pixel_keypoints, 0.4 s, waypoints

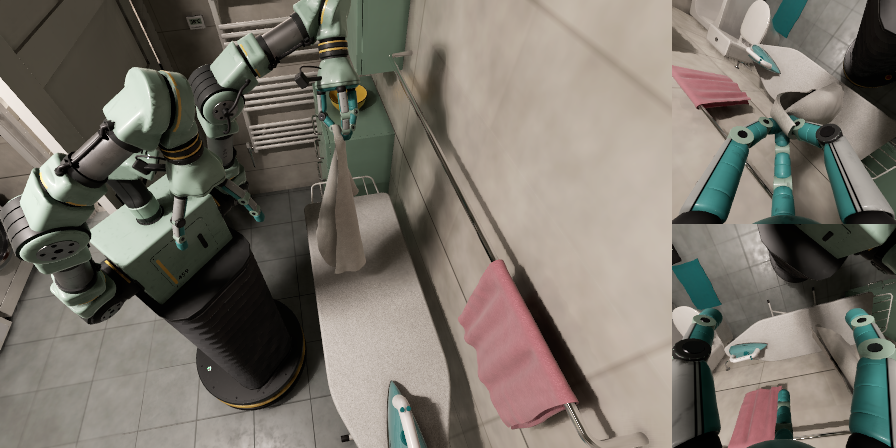R -225 -20 643, 4 60 80, 58 -66 47, 142, tips 0 -82 147, 71 41 147, -71 41 147. L 15 -199 750, 12 92 36, -94 -1 35, 0, tips 0 8 147, 5 -6 147, -6 -6 148. Camera 2005, -4 -60 -80

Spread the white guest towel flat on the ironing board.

R357413500347527500411443500 L499275500493365509519362490t500471480i469521471m534522468
